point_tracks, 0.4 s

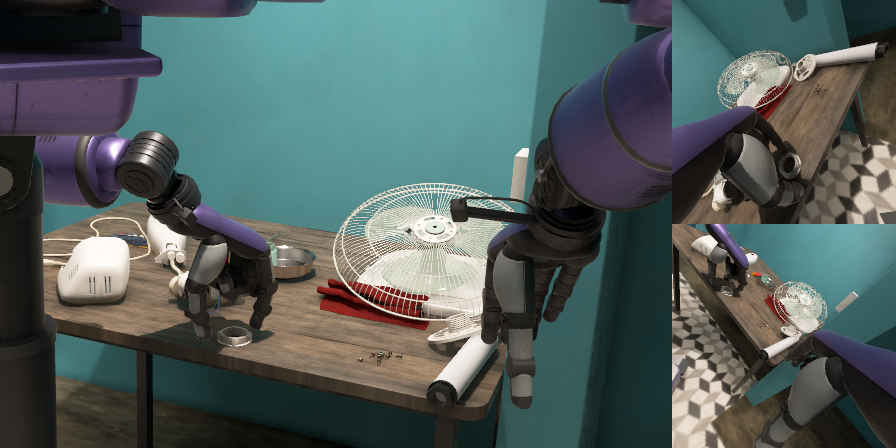R 235 183 1224, -5 96 27, 1 -27 96, 168, tips 26 -19 216, 37 182 218, 7 183 219, -22 184 213, -49 181 180. L -189 177 1614, -6 96 27, -78 13 -62, 53, tips 26 -27 218, 26 -137 219, 11 -76 130, -17 -70 116, -37 -68 105. Camera 1406, 5 -96 -27
0: (516.5, 273.6, 1.192)
1: (520.1, 387.6, 1.133)
2: (496.5, 330.4, 1.314)
3: (0.026, -0.019, 0.216)
4: (0.037, 0.182, 0.218)
5: (0.007, 0.183, 0.219)
6: (-0.022, 0.184, 0.213)
7: (-0.049, 0.181, 0.180)
10: (231.7, 257.8, 1.581)
11: (212.5, 325.2, 1.591)
12: (247.1, 317.2, 1.636)
13: (0.026, -0.027, 0.218)
14: (0.026, -0.137, 0.219)
15: (0.011, -0.076, 0.130)
16: (-0.017, -0.070, 0.116)
17: (-0.037, -0.068, 0.105)

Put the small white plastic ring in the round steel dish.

0: (516.7, 273.6, 1.192)
1: (520.2, 387.6, 1.133)
2: (496.6, 330.4, 1.314)
3: (0.026, -0.018, 0.216)
10: (231.6, 261.2, 1.583)
11: (212.5, 328.6, 1.593)
12: (247.1, 320.4, 1.638)
17: (-0.036, -0.068, 0.105)
